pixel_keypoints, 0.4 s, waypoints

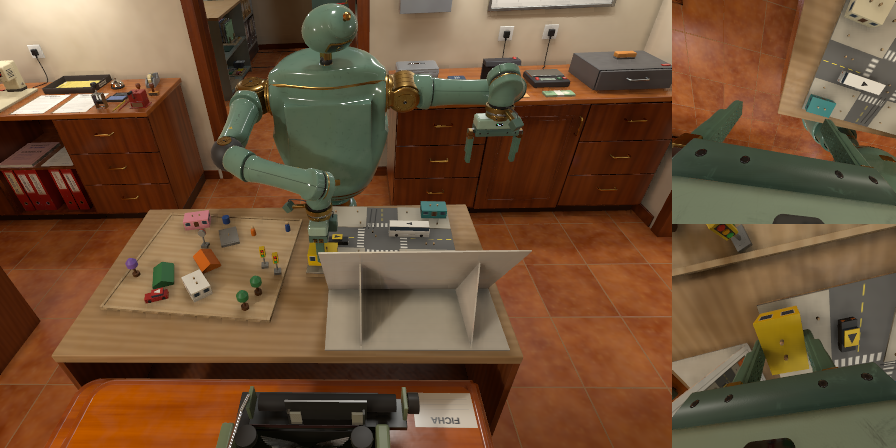R -37 73 1130, 5 80 60, 8 -60 79, 51. L 429 -187 1154, 4 79 61, -100 2 5, 110. Base. Camera 812, -4 -79 -61

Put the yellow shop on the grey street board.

R483490506484553509487532502 L660338500 B500499500
